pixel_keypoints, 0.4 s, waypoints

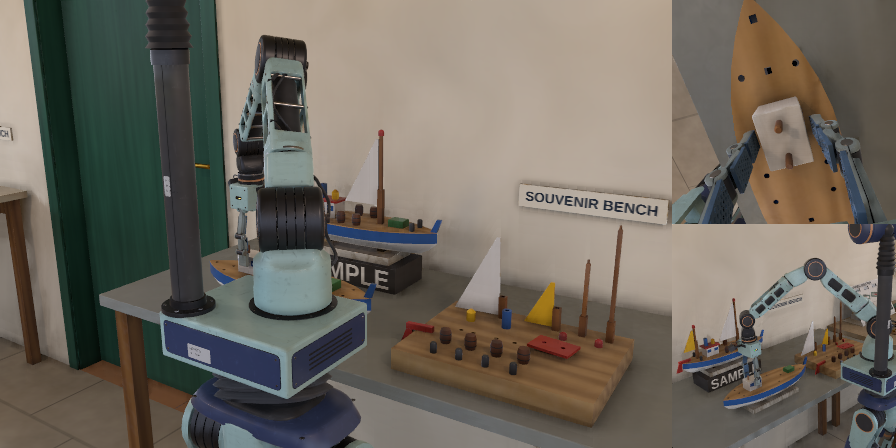R -202 74 1702, 1 96 27, 57 -22 79, 66. Base. Camera 609, -1 -96 -26

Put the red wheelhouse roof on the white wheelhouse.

R420447487411525487433512487 B500500500
